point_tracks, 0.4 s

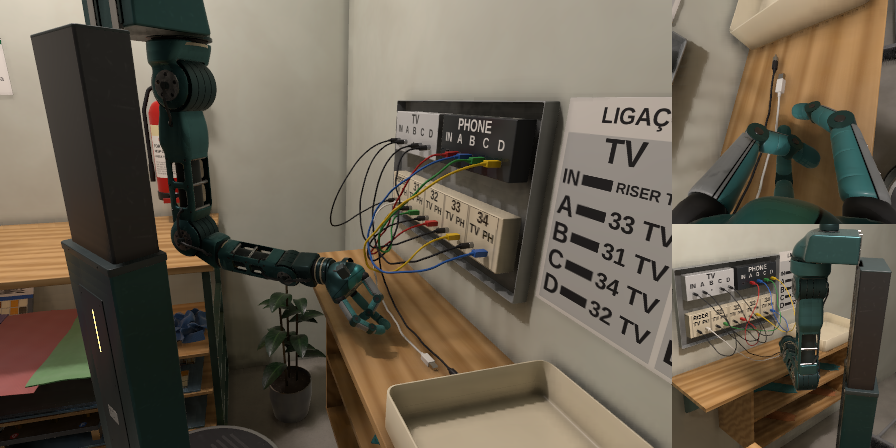R 100 201 809, 69 67 -28, -60 74 29, 30, tips 0 30 107, 17 10 152, -17 10 152. Base. Camera 493, 1 -95 -30
0: (343.0, 279.6, 0.842)
1: (391.4, 312.7, 0.802)
2: (376.1, 328.9, 0.816)
3: (0.000, 0.030, 0.107)
4: (0.017, 0.010, 0.152)
5: (-0.017, 0.010, 0.152)
base: (0.000, 0.000, 0.000)

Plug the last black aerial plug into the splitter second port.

0: (370.6, 299.4, 0.801)
1: (421.6, 337.3, 0.754)
2: (406.6, 351.2, 0.780)
3: (0.000, 0.029, 0.107)
4: (0.018, 0.011, 0.152)
